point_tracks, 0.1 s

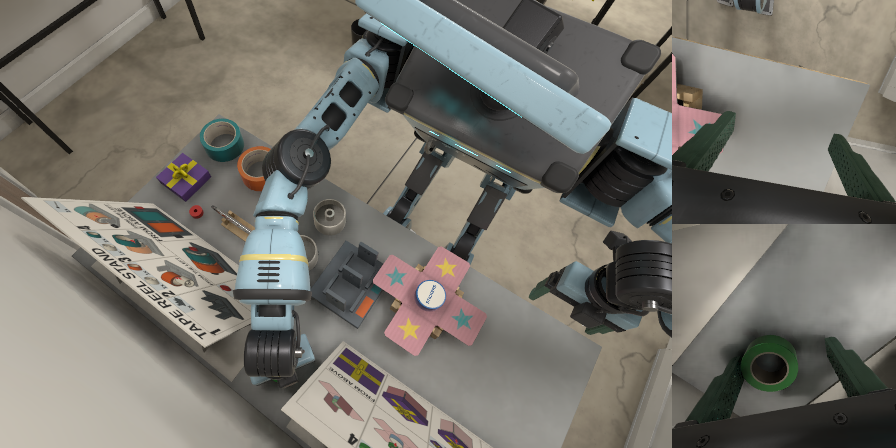R -96 280 783, 0 41 91, 93 -34 15, 80. L 399 151 690, 1 41 91, 82 52 -24, 94. Base. Camera 1644, -1 -42 -91
0: (278.4, 357.4, 0.673)
1: (262.5, 373.8, 0.775)
2: (310.1, 353.7, 0.790)
10: (605.1, 291.7, 0.580)
11: (594.5, 328.4, 0.676)
12: (532.3, 290.9, 0.704)
base: (0.000, 0.000, 0.000)

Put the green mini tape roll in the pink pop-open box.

0: (278.4, 357.4, 0.673)
1: (270.6, 370.4, 0.777)
2: (302.5, 357.0, 0.787)
10: (605.1, 291.6, 0.581)
11: (594.5, 328.3, 0.676)
12: (532.3, 290.9, 0.704)
